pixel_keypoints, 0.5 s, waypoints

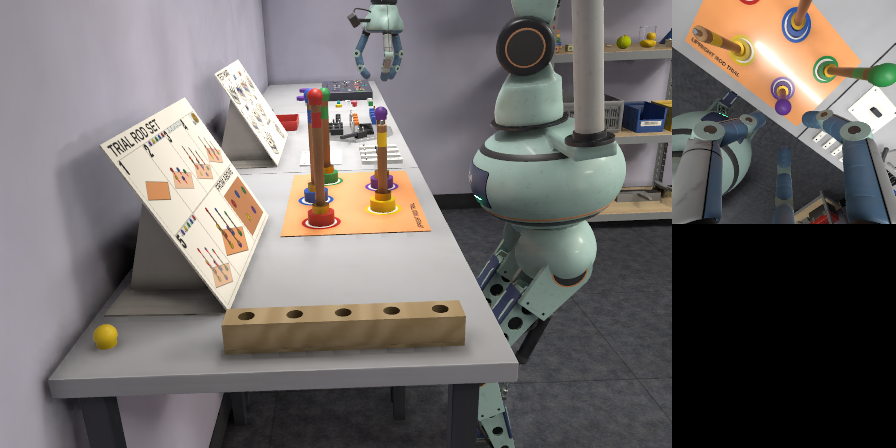R 103 -347 1357, -2 94 33, -18 -33 93, 48, tips 0 -32 147, 28 16 147, -27 16 147. Base. Camera 433, -4 -93 -35

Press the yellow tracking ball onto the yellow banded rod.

R546193500548277497540273502t500500500i500500500m500500500 B504524500
